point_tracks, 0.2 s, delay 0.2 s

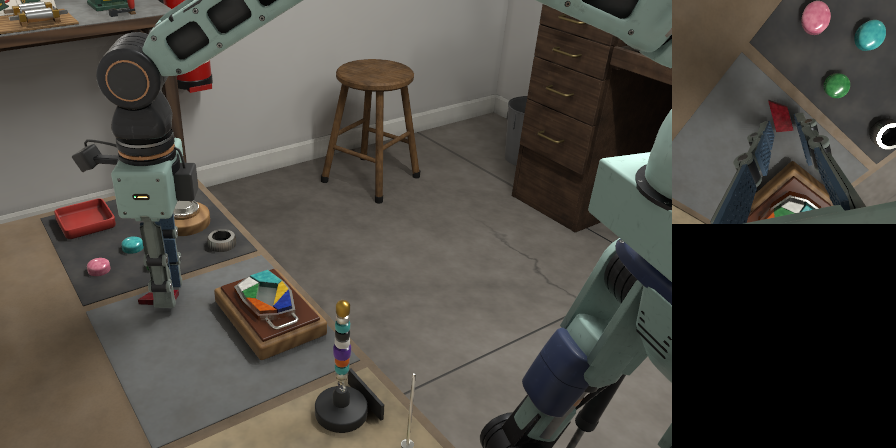R -217 75 870, -1 85 52, 0 -52 85, 32. Base. Camera 548, 1 -85 -52
0: (153.6, 199.8, 0.807)
1: (161.5, 293.5, 0.848)
2: (170.1, 269.3, 0.892)
base: (0.000, 0.000, 0.000)

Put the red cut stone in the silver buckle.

0: (154.3, 202.0, 0.808)
1: (163.1, 292.3, 0.855)
2: (169.5, 274.1, 0.888)
